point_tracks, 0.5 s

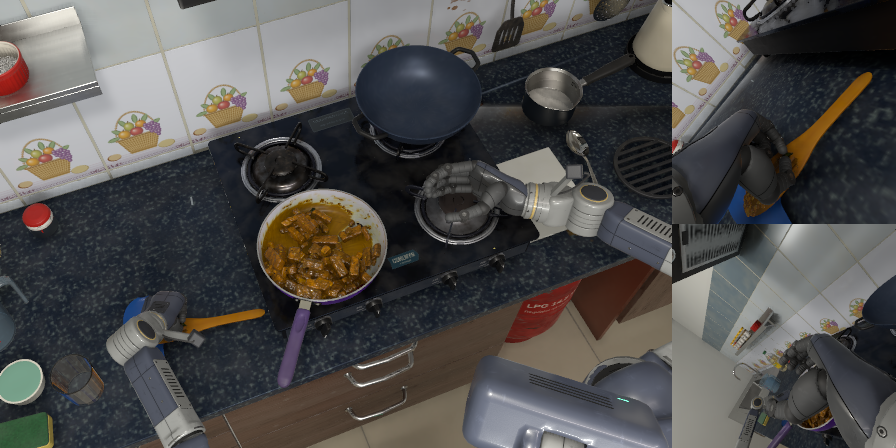R 171 -39 1127, -90 39 -18, -43 -78 45, 52, tips 15 13 124, 21 80 126, 4 80 125, -12 80 122, -27 83 109. L -323 209 1454, 3 49 87, -9 87 -48, 0, tips 18 -35 106, 19 -54 108, 7 -44 65, -10 -42 57, -22 -41 52. Base. Camera 1351, -2 -53 -85
0: (504.8, 171.1, 1.149)
1: (452.4, 216.4, 1.110)
2: (430.1, 182.2, 1.143)
3: (0.015, 0.013, 0.124)
4: (0.021, 0.080, 0.126)
5: (0.004, 0.080, 0.125)
6: (-0.012, 0.080, 0.122)
7: (-0.027, 0.083, 0.109)
10: (165.9, 300.8, 1.350)
11: (179.1, 327.9, 1.450)
12: (181.0, 318.8, 1.459)
13: (0.018, -0.035, 0.106)
14: (0.019, -0.054, 0.108)
15: (0.007, -0.044, 0.065)
16: (-0.010, -0.042, 0.057)
17: (-0.022, -0.041, 0.052)
base: (0.000, 0.000, 0.000)

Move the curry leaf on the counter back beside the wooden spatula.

0: (504.7, 171.1, 1.148)
1: (452.3, 216.5, 1.110)
2: (430.1, 182.3, 1.143)
5: (0.003, 0.080, 0.125)
6: (-0.012, 0.081, 0.122)
7: (-0.027, 0.082, 0.109)
10: (166.0, 300.7, 1.350)
11: (178.3, 331.3, 1.446)
12: (181.7, 315.3, 1.463)
13: (0.018, -0.025, 0.106)
14: (0.017, -0.067, 0.107)
15: (0.007, -0.044, 0.071)
16: (-0.010, -0.039, 0.060)
17: (-0.022, -0.040, 0.055)
